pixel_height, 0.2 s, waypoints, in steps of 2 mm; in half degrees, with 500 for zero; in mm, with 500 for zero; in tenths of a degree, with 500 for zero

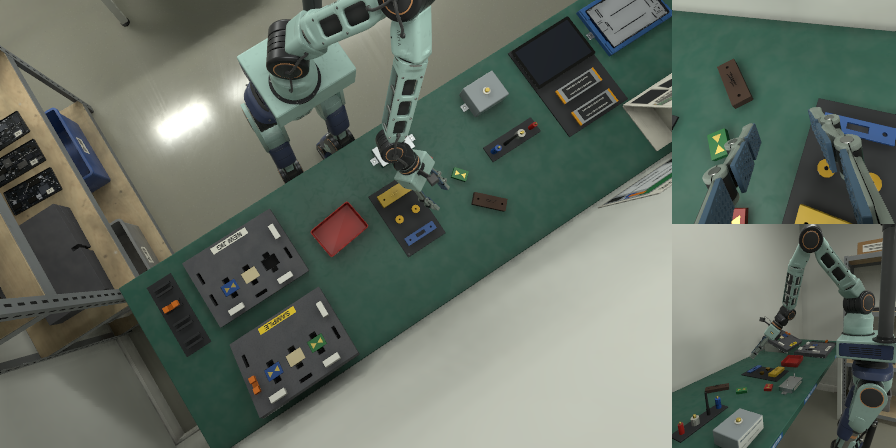R 304 1156 222, 60 74 -31, -45 0 -89, 56. Base. Camera 2123, 0 99 12, 100 0 0

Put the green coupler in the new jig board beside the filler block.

R449182484500499500500 B501500501
